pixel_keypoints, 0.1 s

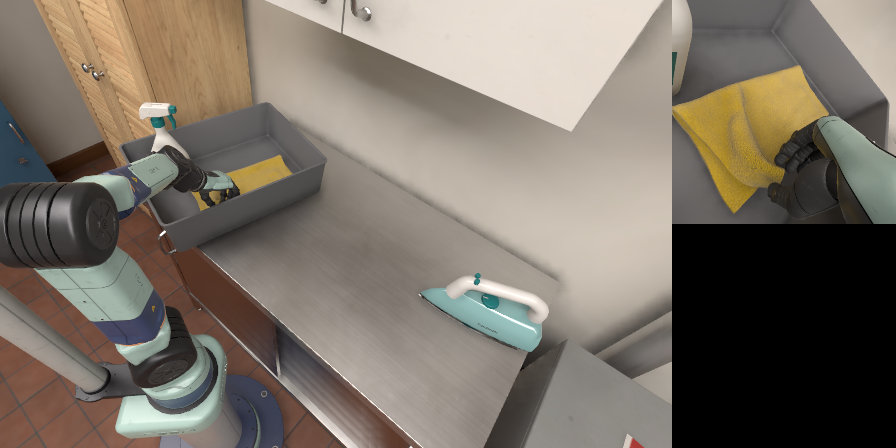R -330 -61 1002, -5 66 74, 56 -60 58, 20, tips 15 30 124, 21 66 126, 3 65 126, -14 71 124, -29 70 110. Camera 807, 8 -65 -76

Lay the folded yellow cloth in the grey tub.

R373418497373478490390459505t500486499i500511498m501510500r501505498l501507499
